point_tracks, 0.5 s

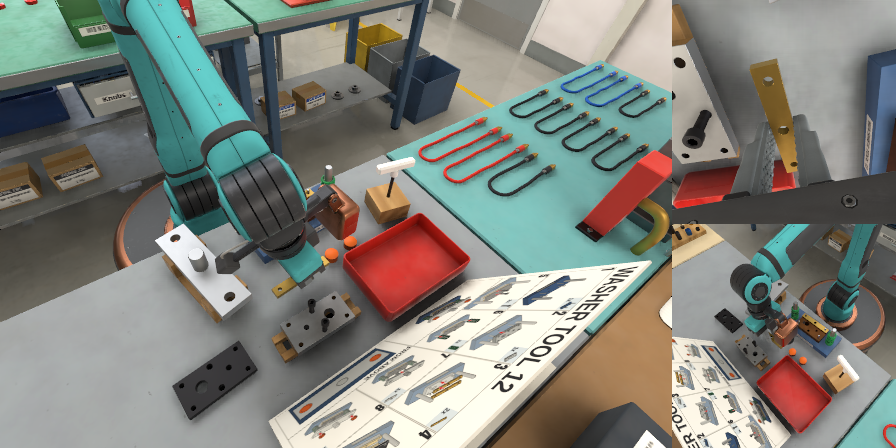R -59 84 605, 12 51 85, -63 -62 46, 18. Camera 575, 6 -63 -77
0: (283.7, 239.2, 0.503)
1: (307.2, 279.9, 0.597)
2: (294.2, 264.8, 0.614)

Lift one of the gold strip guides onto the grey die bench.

0: (284.2, 250.8, 0.523)
1: (303.8, 284.8, 0.621)
2: (297.1, 276.9, 0.630)
